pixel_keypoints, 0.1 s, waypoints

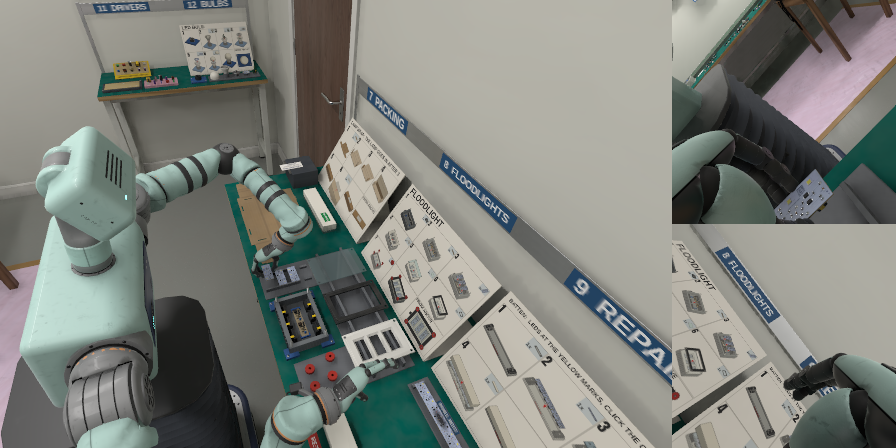R 87 325 762, 68 30 66, 55 -81 -20, 81, tips 13 -10 103, 18 89 104, 3 90 105. L -209 141 1113, -3 74 67, 92 -24 31, 23, tips 13 -21 104, 18 -56 105, 3 -57 104. Base. Camera 920, 4 -74 -67

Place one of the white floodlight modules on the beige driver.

R501729500527757500554705500t500500500i500500500m500500500 L429524485437564486427570487t500498500i500501500m500500500 B501499500
